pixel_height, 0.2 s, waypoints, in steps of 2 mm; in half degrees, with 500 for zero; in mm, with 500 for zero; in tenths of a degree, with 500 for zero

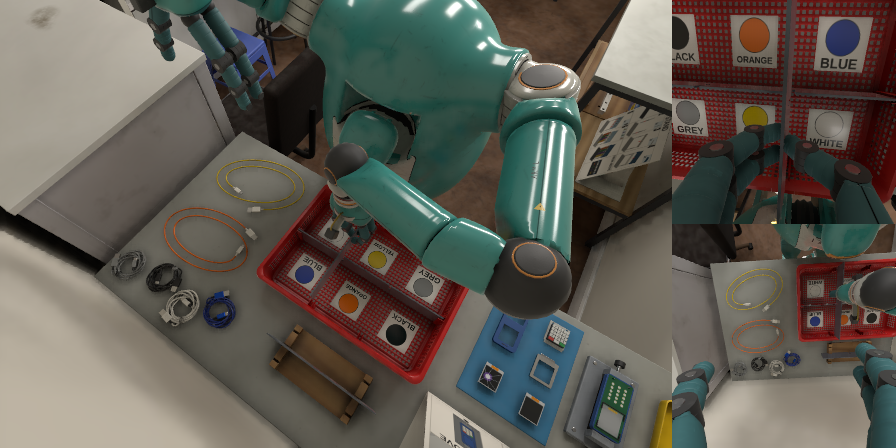R -173 309 380, 0 100 0, 83 0 -56, 126, tips 0 -75 146, 12 74 147, -12 74 147. L 32 687 321, 9 99 -5, -83 10 56, 0, tips 0 6 145, 12 -7 146, -12 -7 146. Base. Camera 1620, -1 89 45, 100 1 0

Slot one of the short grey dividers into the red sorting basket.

R205070655 L353233466500500500500t500471480i500525485m500526485 B500500500
